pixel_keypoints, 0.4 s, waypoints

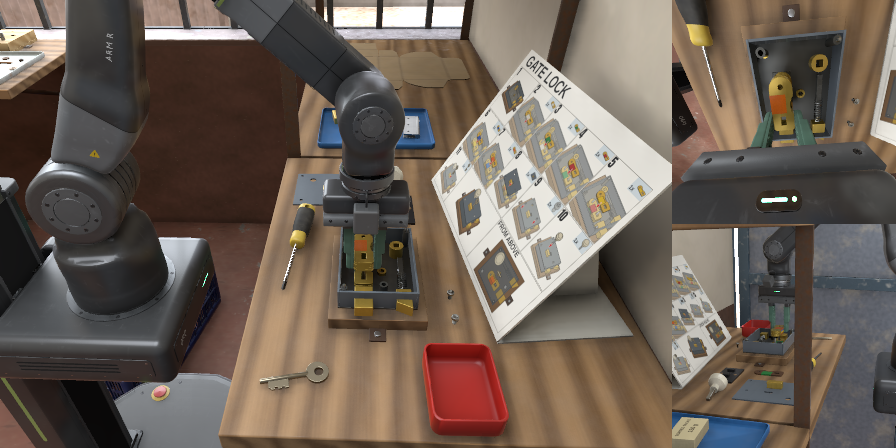R 40 50 707, 1 80 60, 100 2 -3, 28. Camera 537, -1 -80 -60

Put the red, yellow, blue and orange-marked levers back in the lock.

R529447500520550500534551501
